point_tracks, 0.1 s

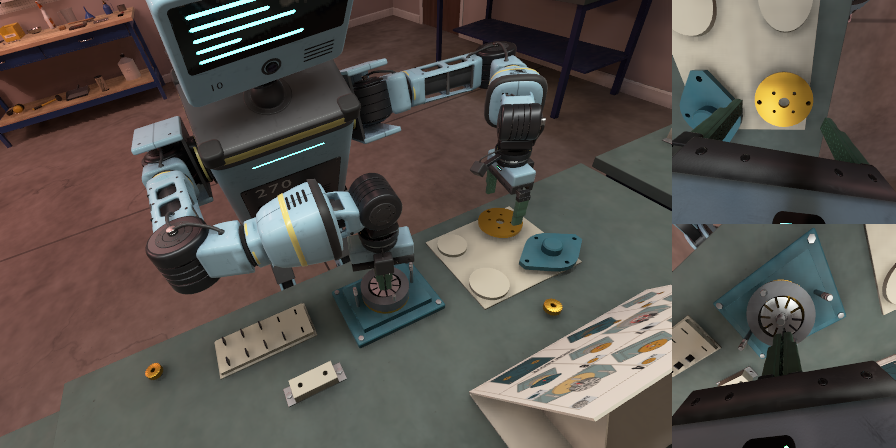R 96 115 720, 17 72 67, 98 -17 -6, 2. L 390 -48 853, 16 73 67, -17 -64 75, 110. Base. Camera 676, -16 -73 -67
0: (378.4, 238.8, 0.639)
1: (378.1, 282.1, 0.720)
2: (389.2, 280.3, 0.719)
10: (510.2, 159.1, 0.773)
11: (488.8, 186.7, 0.901)
12: (517.2, 220.3, 0.804)
base: (0.000, 0.000, 0.000)

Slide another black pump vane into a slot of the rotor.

0: (378.3, 239.7, 0.640)
1: (378.6, 282.8, 0.721)
2: (388.7, 281.1, 0.720)
10: (510.2, 159.1, 0.773)
11: (488.8, 186.6, 0.901)
12: (517.2, 220.3, 0.804)
